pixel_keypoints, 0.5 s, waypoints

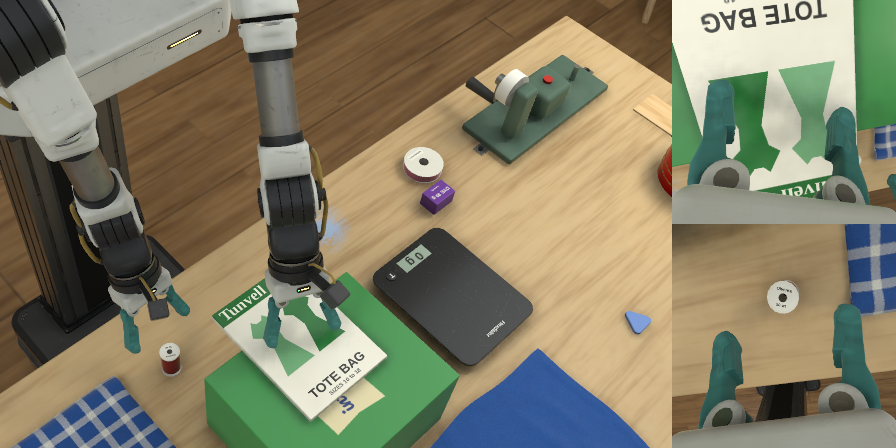R -251 142 1195, 16 77 62, -69 54 -49, 72. L -44 137 1118, 6 87 50, -93 23 -29, 72. Camera 1149, 9 -60 -79

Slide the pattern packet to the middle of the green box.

R295554500 L463559508
